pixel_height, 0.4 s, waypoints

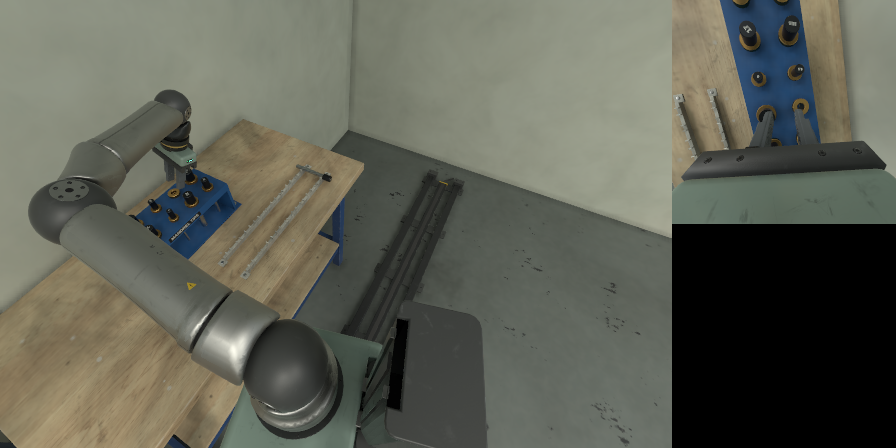R -454 612 611, -33 94 -14, -80 -20 56, 30. Base. Camera 827, 0 80 60, 100 0 0

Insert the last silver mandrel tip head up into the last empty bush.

R216171201541467504500 B500500500
